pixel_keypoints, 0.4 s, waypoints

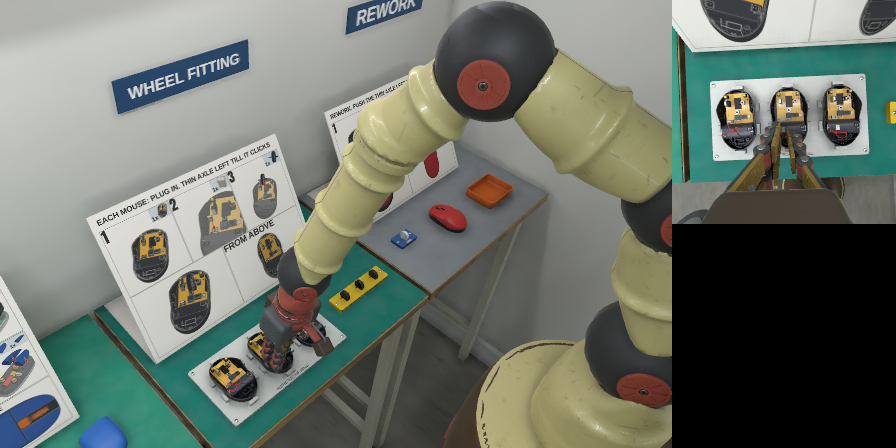R -109 243 1026, -23 62 75, 70 -43 57, 10. Base. Camera 910, 8 -75 -66

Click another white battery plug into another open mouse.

R451648502435700503445690500
